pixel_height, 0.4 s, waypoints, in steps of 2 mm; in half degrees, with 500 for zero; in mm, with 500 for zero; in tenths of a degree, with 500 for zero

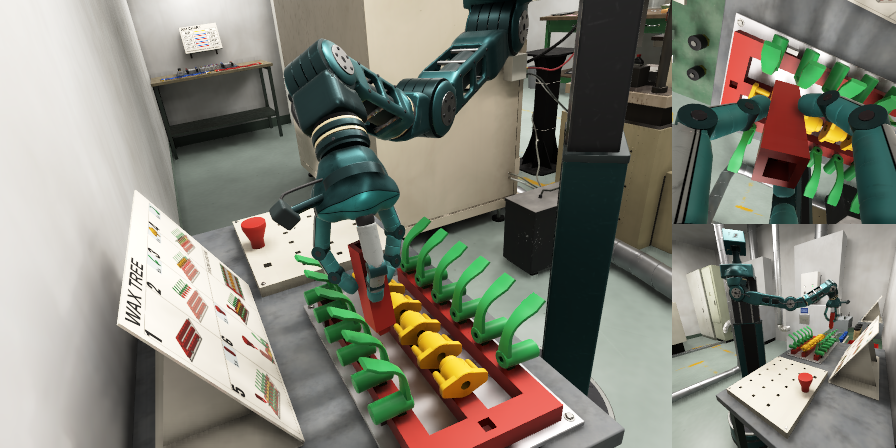R 3 297 439, 7 99 -9, -20 10 97, 28, tips 0 -21 152, 20 11 152, -20 11 152. Base. Camera 1369, -6 44 90, 99 13 0

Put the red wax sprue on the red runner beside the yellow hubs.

R463346503504509507486t500513494i480488489m519490490 B500500500
